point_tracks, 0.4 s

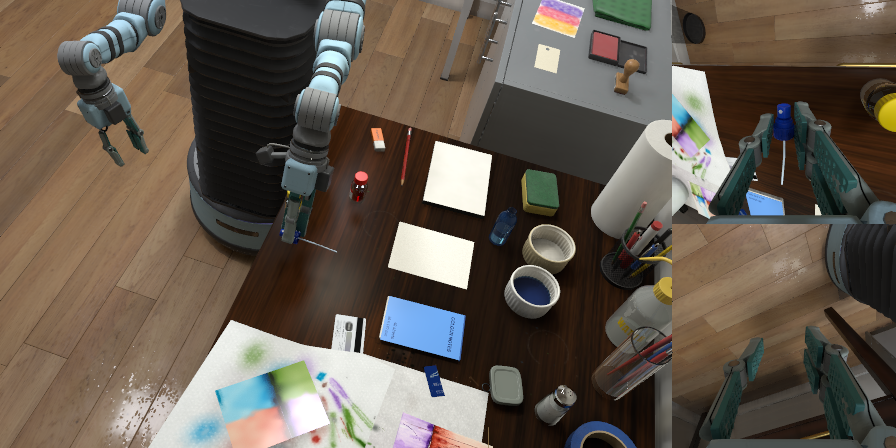R -445 -157 1327, 14 66 74, 66 -62 43, 44. L -79 9 1109, -21 83 52, 25 -47 85, 22. Camera 1712, 11 -60 -79
0: (103.6, 104.7, 1.239)
1: (114.8, 158.2, 1.314)
2: (138.8, 141.3, 1.341)
10: (303.4, 169.4, 1.047)
11: (294.5, 222.4, 1.127)
12: (287.3, 233.5, 1.092)

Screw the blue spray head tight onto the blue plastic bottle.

0: (102.3, 100.3, 1.229)
1: (113.8, 154.4, 1.304)
2: (138.0, 137.4, 1.331)
10: (303.8, 164.7, 1.037)
11: (293.0, 221.3, 1.108)
12: (289.5, 226.6, 1.091)
